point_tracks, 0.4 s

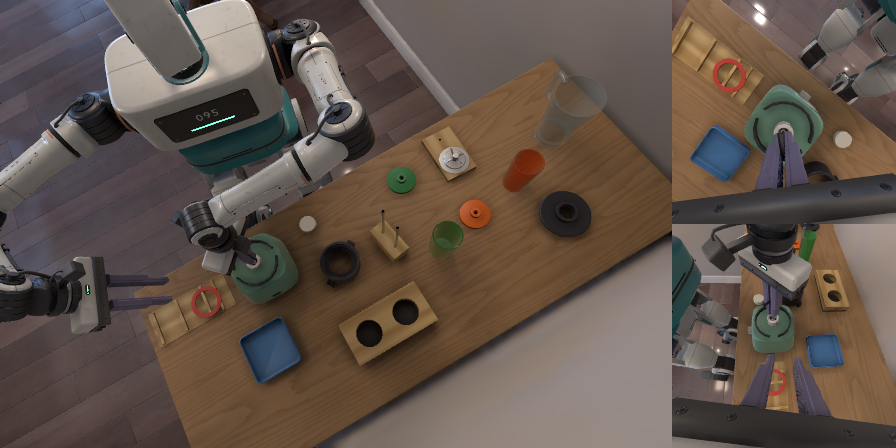R -361 139 843, 61 8 79, 30 89 -33, 30. L -206 79 954, 11 31 94, 26 -93 27, 4. Base. Camera 1067, -11 -31 -95
0: (99.9, 292.7, 0.749)
1: (159.5, 278.4, 0.851)
2: (163.3, 301.3, 0.835)
10: (229.3, 243.2, 0.841)
11: (249.3, 251.7, 0.958)
12: (246.0, 261.5, 0.951)
base: (0.000, 0.000, 0.000)

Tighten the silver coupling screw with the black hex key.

0: (99.9, 292.9, 0.749)
1: (159.5, 278.5, 0.851)
2: (163.3, 301.5, 0.835)
10: (229.9, 243.7, 0.844)
11: (251.5, 254.4, 0.958)
12: (244.6, 259.4, 0.956)
